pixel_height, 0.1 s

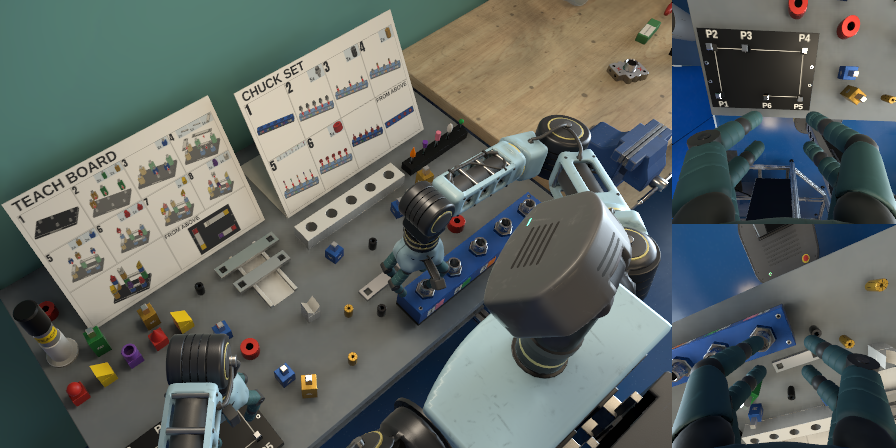R 148 1006 581, 1 100 0, -94 1 -33, 40, tips 18 -28 131, 19 28 131, -19 28 131, -19 -28 131. L -162 928 294, 0 100 0, 75 0 66, 44, tips 19 30 131, 19 -30 131, -19 -30 131, -19 30 131. Base. Camera 1119, 0 82 57, 100 0 0

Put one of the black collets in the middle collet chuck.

R401284108500437501500i500500500m500499500r500501500 L225418191500500500501t500500500i500500500m500500500r500500500 B500500500
